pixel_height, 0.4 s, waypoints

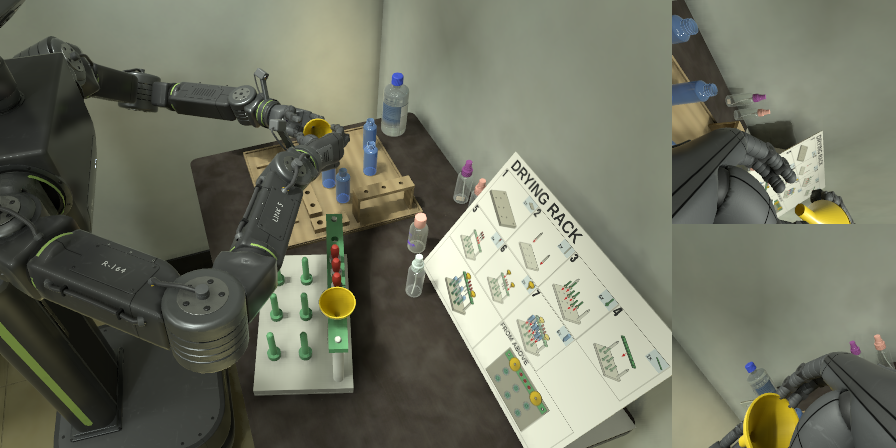R -40 636 796, -25 38 89, 97 3 26, 51, tips 13 7 105, 20 71 105, 5 71 105, -8 35 50, -18 34 45. L -63 664 871, 32 -45 -83, -90 -41 -13, 32, tips 12 -17 105, 20 -61 106, 5 -62 106, -9 -34 55, -18 -33 50. Base. Camera 875, -1 75 67, 100 1 0

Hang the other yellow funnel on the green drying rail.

R326149253446504487485t500506500i500497500m500497500r500499501l500500500 L315124204546509502500t500500500i500500500m500500500l500500500 B500500500
